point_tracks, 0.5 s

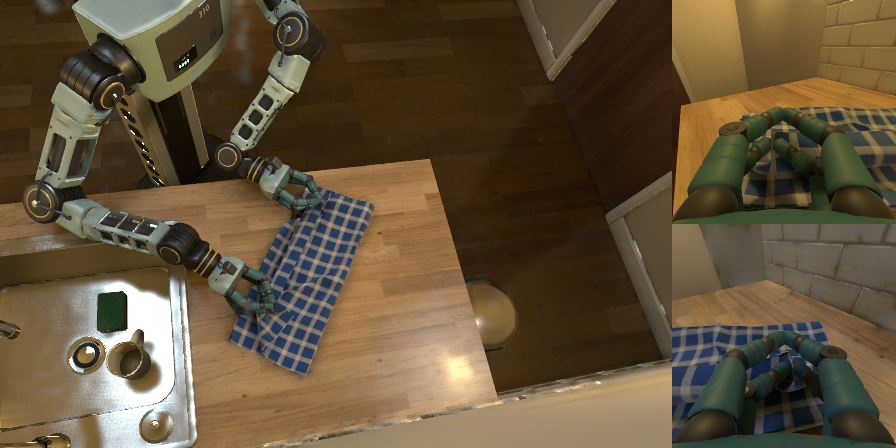R -148 168 1073, 80 57 19, -47 79 -39, 0, tips 19 -4 131, 19 6 132, -19 16 129, -19 1 128. L -52 -52 1179, 87 49 2, -45 80 -39, 0, tips 19 4 131, 19 -6 131, -19 -20 129, -19 -5 126. Camera 2048, 11 -39 -92
0: (218.6, 270.1, 1.050)
1: (268.2, 297.3, 1.077)
2: (263.3, 305.3, 1.069)
3: (0.019, -0.004, 0.131)
4: (0.019, 0.006, 0.132)
5: (-0.019, 0.016, 0.129)
6: (-0.019, 0.001, 0.128)
10: (268.4, 175.5, 1.177)
11: (310.9, 204.1, 1.175)
12: (314.9, 197.4, 1.183)
13: (0.019, 0.004, 0.131)
14: (0.019, -0.006, 0.131)
15: (-0.019, -0.020, 0.129)
16: (-0.019, -0.005, 0.126)

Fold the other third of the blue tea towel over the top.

0: (218.6, 270.2, 1.050)
1: (271.4, 292.3, 1.082)
2: (260.1, 310.4, 1.064)
3: (0.019, -0.021, 0.132)
4: (0.019, 0.021, 0.131)
5: (-0.019, 0.022, 0.131)
6: (-0.019, -0.021, 0.131)
10: (268.5, 175.6, 1.177)
11: (308.4, 208.5, 1.170)
12: (317.5, 193.1, 1.188)
13: (0.019, 0.021, 0.132)
14: (0.019, -0.021, 0.131)
15: (-0.019, -0.021, 0.131)
16: (-0.019, 0.021, 0.131)
